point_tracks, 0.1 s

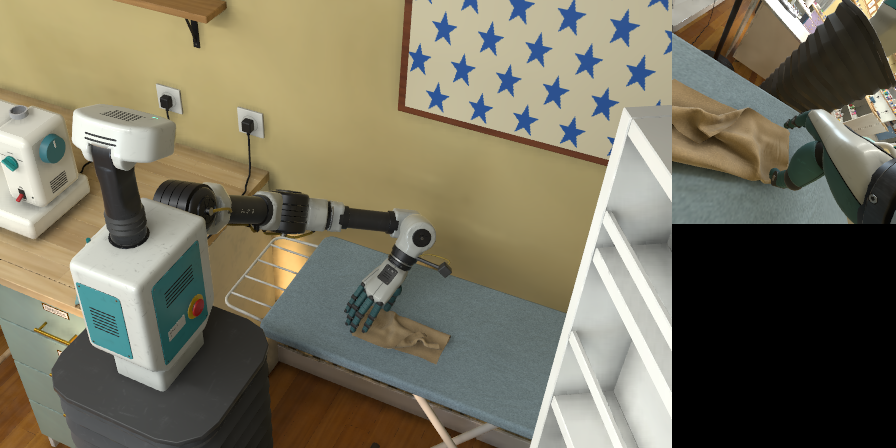R 102 214 1956, -14 71 69, -67 45 -59, 86, tips 13 15 124, 21 103 125, 4 128 120, -14 125 114, -32 114 95. Camera 1490, 1 -76 -65
0: (387.2, 279.9, 1.873)
1: (392.3, 302.2, 1.988)
2: (363.5, 325.0, 1.925)
3: (0.013, 0.015, 0.124)
4: (0.021, 0.103, 0.125)
5: (0.004, 0.128, 0.120)
6: (-0.014, 0.125, 0.114)
7: (-0.032, 0.114, 0.095)

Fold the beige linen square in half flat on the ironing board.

0: (392.3, 276.0, 1.864)
1: (393.7, 298.2, 1.979)
2: (369.0, 323.0, 1.910)
4: (0.021, 0.104, 0.125)
5: (0.004, 0.128, 0.119)
7: (-0.033, 0.114, 0.096)
